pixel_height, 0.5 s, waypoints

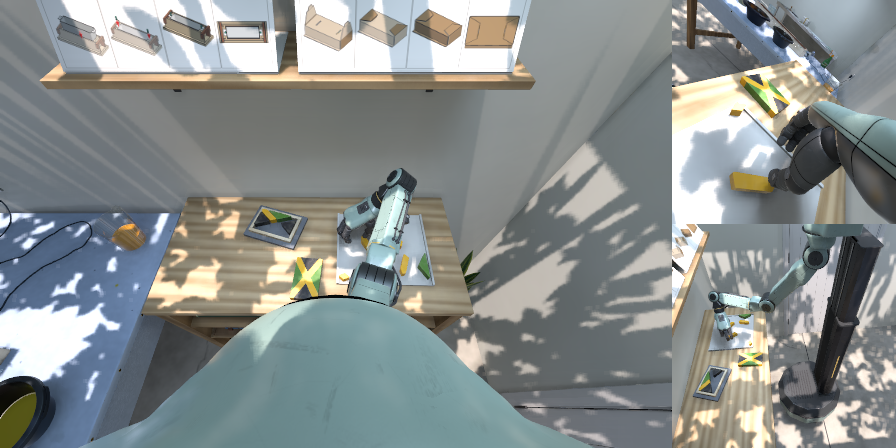R 74 813 496, -1 100 0, -98 -1 -20, 42, tips 20 26 149, 30 86 150, 8 87 150, -13 48 80. Base. Head 0 56. Camera 891, 0 83 56, 100 0 0

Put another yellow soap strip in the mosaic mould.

R367239061500461499499t500500500i500499500m500499500r500500499 B500500500 E501500
